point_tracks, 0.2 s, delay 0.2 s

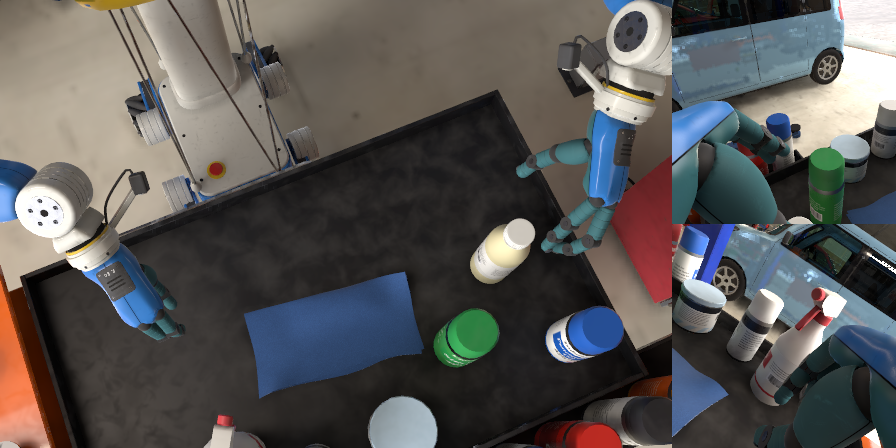R -216 122 954, 29 39 87, 40 78 -48, 13, tips 15 27 125, 15 67 125, 6 43 74. L 246 -20 859, -55 43 72, -27 -90 33, 85, tips 15 4 124, 21 -94 128, 4 -97 125. Base. Camera 2013, 1 -28 -96
0: (123.9, 285.8, 0.849)
1: (169.2, 303.9, 0.962)
2: (176.5, 324.7, 0.946)
3: (0.015, 0.027, 0.125)
4: (0.015, 0.067, 0.125)
5: (0.006, 0.043, 0.074)
10: (624.6, 156.8, 0.773)
11: (524.8, 167.7, 0.877)
12: (556.6, 246.0, 0.842)
13: (0.015, 0.004, 0.124)
14: (0.021, -0.094, 0.128)
15: (0.004, -0.097, 0.125)
base: (0.000, 0.000, 0.000)

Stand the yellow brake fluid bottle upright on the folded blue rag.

0: (123.9, 285.8, 0.849)
1: (169.3, 303.9, 0.962)
2: (176.6, 324.7, 0.946)
4: (0.015, 0.066, 0.125)
10: (691.0, 161.5, 0.819)
11: (581.0, 166.9, 0.909)
12: (612.0, 243.2, 0.879)
14: (0.021, -0.098, 0.125)
15: (0.004, -0.098, 0.125)
